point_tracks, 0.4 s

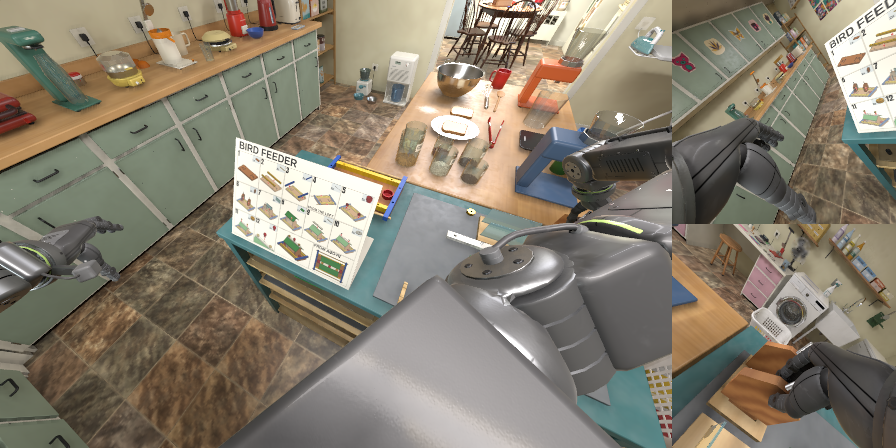R 633 3 590, 1 62 79, 90 35 -28, 7, tips 13 27 105, 21 46 106, 7 46 105, -9 35 47, -18 35 43. L -417 51 422, -9 40 91, 33 88 -35, 81, tips 13 10 103, 18 -89 104, 3 -90 105, -11 -90 102, -24 -88 86. Base. Head -35 52. Camera 600, 0 -61 -79
0: (620.7, 190.8, 0.495)
1: (569.2, 222.3, 0.594)
2: (581.3, 225.8, 0.586)
3: (0.013, 0.027, 0.105)
4: (0.021, 0.046, 0.106)
5: (0.007, 0.046, 0.105)
6: (-0.009, 0.035, 0.047)
7: (-0.018, 0.035, 0.043)
10: (43.7, 224.7, 0.312)
11: (112.9, 275.5, 0.404)
12: (114.0, 226.4, 0.440)
13: (0.013, 0.010, 0.103)
14: (0.018, -0.089, 0.104)
15: (0.003, -0.090, 0.105)
16: (-0.011, -0.090, 0.102)
17: (-0.024, -0.088, 0.086)
base: (0.000, 0.000, 0.000)
head: (-0.611, 0.907)

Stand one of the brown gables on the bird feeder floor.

0: (624.9, 187.7, 0.489)
1: (573.6, 220.5, 0.586)
2: (582.7, 223.2, 0.580)
3: (0.016, 0.047, 0.098)
4: (0.018, 0.034, 0.101)
5: (0.005, 0.038, 0.101)
6: (-0.009, 0.036, 0.047)
10: (43.7, 224.7, 0.312)
11: (112.9, 275.6, 0.404)
12: (114.0, 226.4, 0.440)
